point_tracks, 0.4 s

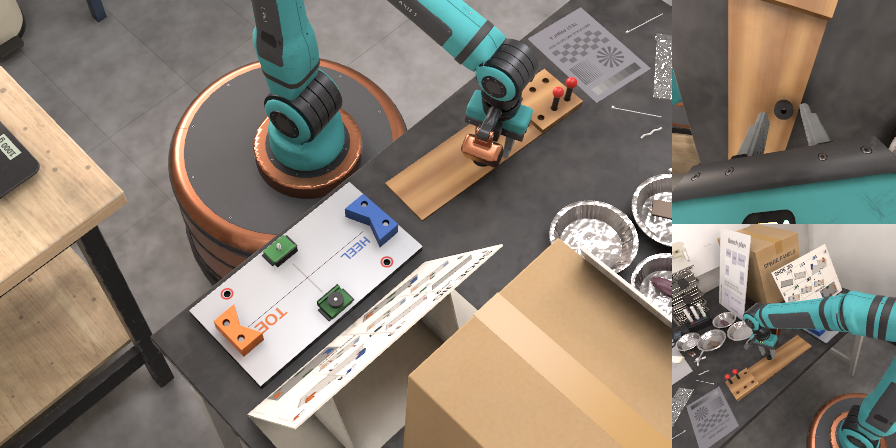R 299 -149 1802, 4 50 86, 90 35 -25, 44. Camera 1528, -4 -51 -86
0: (499.2, 106.4, 1.698)
1: (476.3, 139.3, 1.810)
2: (508.1, 150.6, 1.794)

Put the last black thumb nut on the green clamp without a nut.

0: (498.3, 111.2, 1.710)
1: (475.6, 143.7, 1.822)
2: (507.2, 154.8, 1.806)
